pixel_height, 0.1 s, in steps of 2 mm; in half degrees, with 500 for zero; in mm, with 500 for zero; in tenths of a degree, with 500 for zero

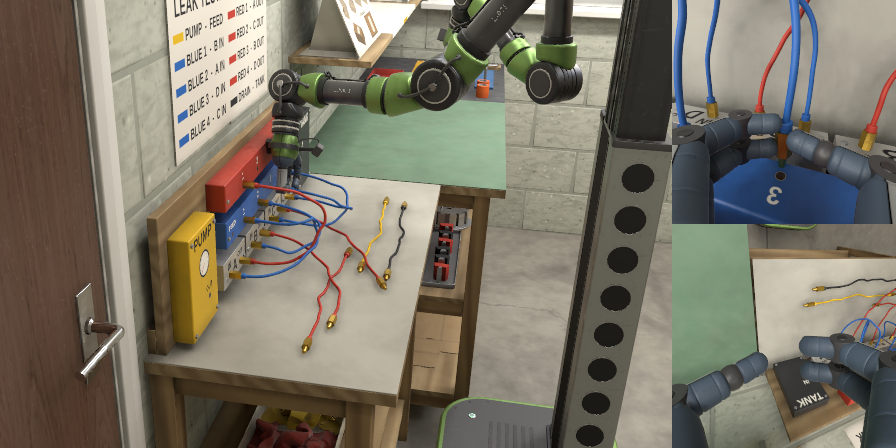R 293 469 2065, -30 90 -32, -3 -35 -94, 25, tips 0 -22 130, 12 20 131, -12 20 130. L -93 636 1650, 6 97 25, -20 26 -95, 5, tips 0 11 126, 12 -10 130, -12 -11 130. Base. Camera 1614, 1 40 92, 100 -2 0

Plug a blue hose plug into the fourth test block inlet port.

R440080572500500500501t500500500i500500500m500501500 L286188491500500499495t500491495i500509495m500510493 B500500500
